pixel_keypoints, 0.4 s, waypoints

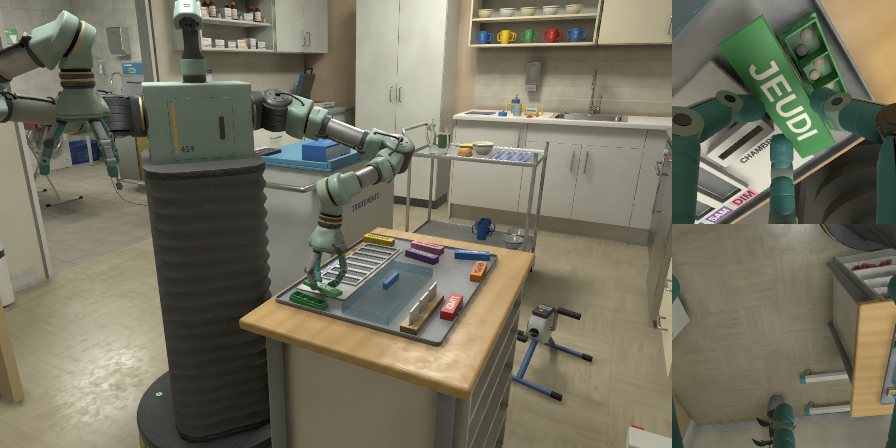R -488 -117 979, 0 95 31, 93 -12 35, 142, tips 0 -82 147, 71 41 147, -71 41 147. L -37 149 1252, -14 97 22, -60 10 -79, 33, tips 0 29 146, 18 -13 145, -18 -13 145. Base. Camera 584, 0 -95 -31

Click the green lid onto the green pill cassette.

R246319500 L480526494468597497478593488t500491497i496506498m504506498 B500500500
